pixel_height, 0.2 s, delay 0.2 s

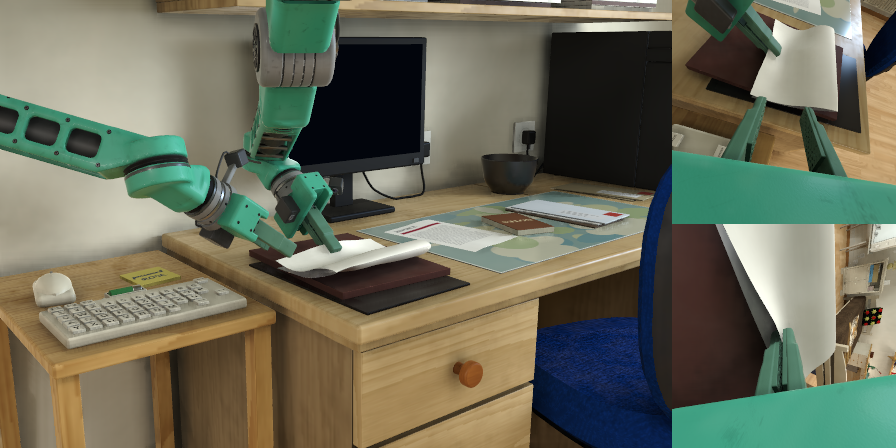R 1 339 1178, 52 63 -58, 42 -78 -47, 1. L -84 294 1070, 60 59 55, 67 0 -74, 45. Base. Camera 360, 0 23 97, 100 0 0

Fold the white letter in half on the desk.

R336256020500500501499 L290247065500500501504 B500500500
